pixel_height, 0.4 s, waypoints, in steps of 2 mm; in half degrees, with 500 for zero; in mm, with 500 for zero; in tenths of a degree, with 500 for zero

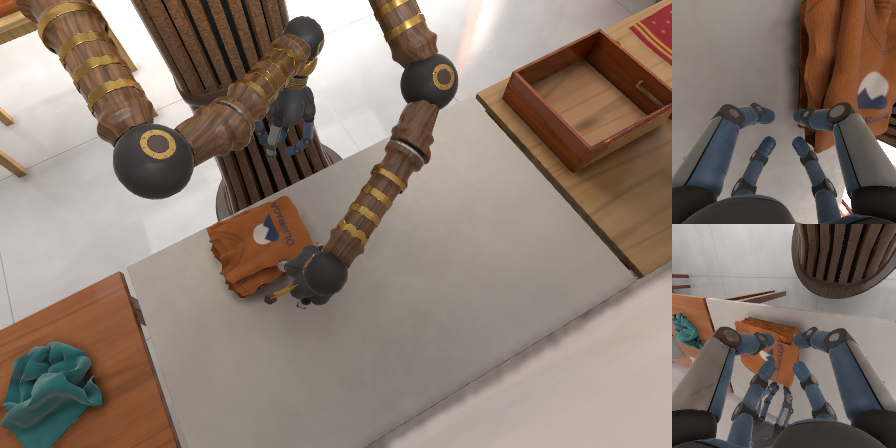R -210 876 635, -36 90 -24, 91 28 -30, 46, tips 0 -32 179, 32 0 179, 0 33 179, -33 1 179. L -141 1021 339, -24 93 29, -92 -31 24, 45, tips 0 32 179, 32 0 179, 0 -32 179, -33 0 179. Base. Camera 1855, -7 90 42, 100 7 0

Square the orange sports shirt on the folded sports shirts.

R280139493500500500499i500500500m500500500r500500500 L306272417500500500501i500500500m500500500r500501501 B500500500
